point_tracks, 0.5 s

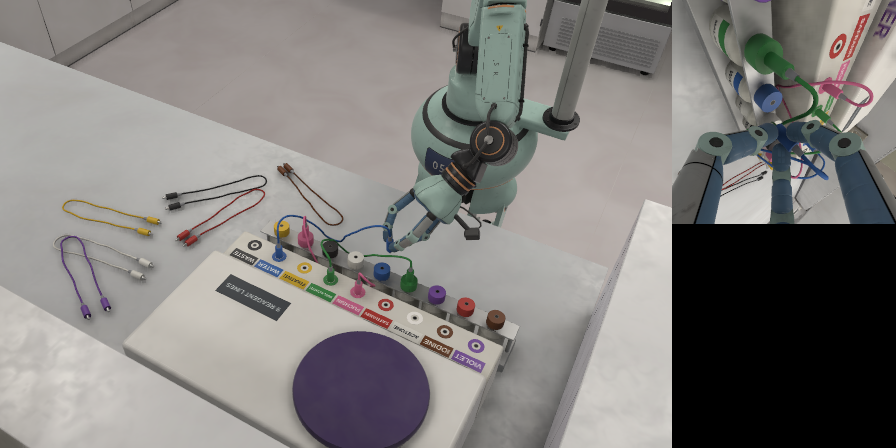R 109 32 1210, -67 68 29, -64 -33 -69, 11, tips 0 -15 146, 12 4 147, -12 4 146. Base. Camera 1027, 1 -71 -70
0: (439.7, 195.1, 1.174)
1: (398.4, 242.7, 1.220)
2: (388.7, 237.4, 1.199)
3: (0.000, -0.015, 0.146)
4: (0.012, 0.004, 0.147)
5: (-0.012, 0.004, 0.146)
base: (0.000, 0.000, 0.000)

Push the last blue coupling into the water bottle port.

0: (433.0, 207.5, 1.180)
1: (390.4, 253.5, 1.222)
2: (384.1, 250.3, 1.208)
4: (0.002, 0.003, 0.142)
5: (-0.002, 0.003, 0.142)
